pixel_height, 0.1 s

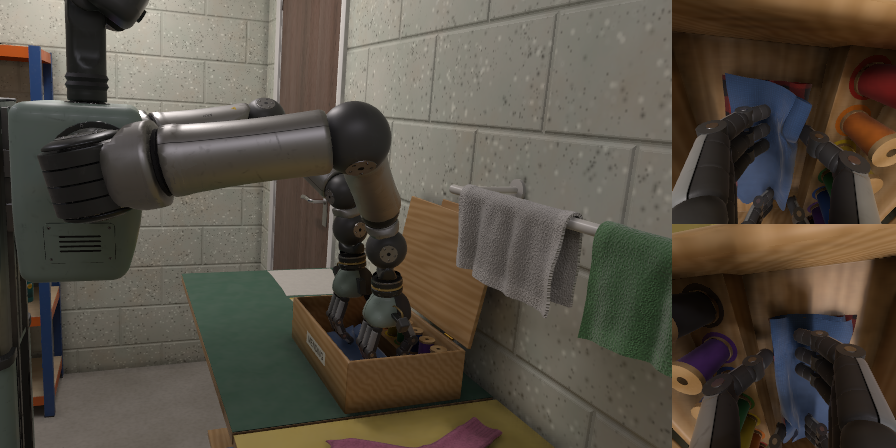R 131 483 1060, 10 99 7, -94 12 -32, 24, tips 0 -22 145, 23 20 147, 0 20 147, -23 20 147. L 74 481 1204, 12 99 0, 93 -11 34, 31, tips 0 26 145, 23 -24 146, 0 -24 146, -23 -24 146. Base. Camera 527, 1 20 98, 100 -6 0

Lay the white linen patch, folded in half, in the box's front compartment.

R388359046503501492499t500500500i500499500m500500500r500500500 L357329047503499492501t500500500i500501500m500499500r500501500 B500500500
